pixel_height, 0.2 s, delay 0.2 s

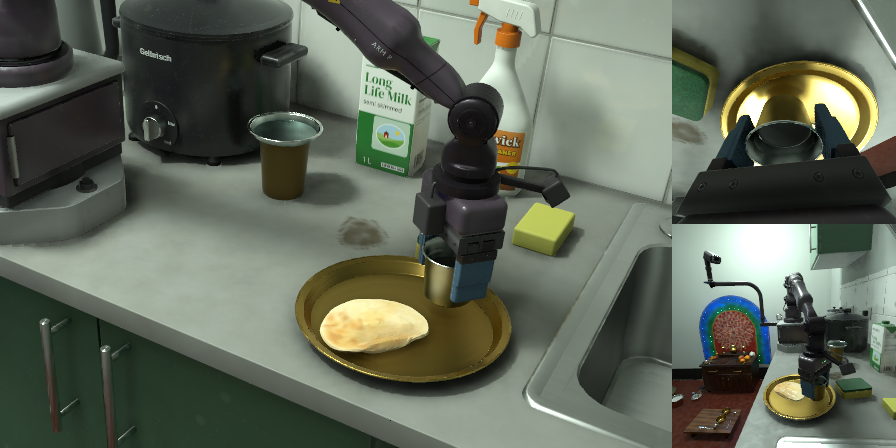R 157 499 806, 0 100 0, 36 0 -93, 67. Camera 552, 3 49 87, 100 -6 0

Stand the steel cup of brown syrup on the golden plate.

R449282037500500500490
